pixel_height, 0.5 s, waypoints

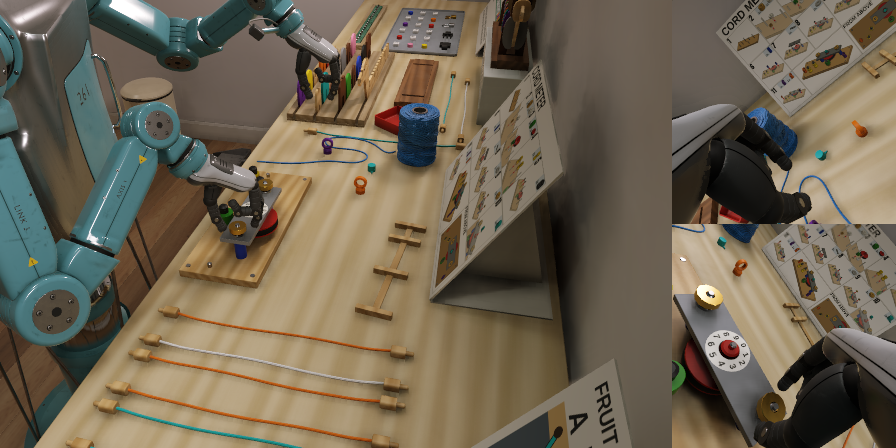R -171 555 765, 0 100 0, 98 0 18, 24, tips 15 20 124, 15 74 126, 6 43 74. L -38 468 1100, 0 100 0, -99 0 12, 17, tips 15 -25 124, 15 -69 126, 7 -44 74. Base. Camera 643, -1 59 81, 100 1 0

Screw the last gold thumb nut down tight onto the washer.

R237224082500461501501t500499500i500501500m500500499 L319092175500500500499t500499500i500500500m500500500 B500500500
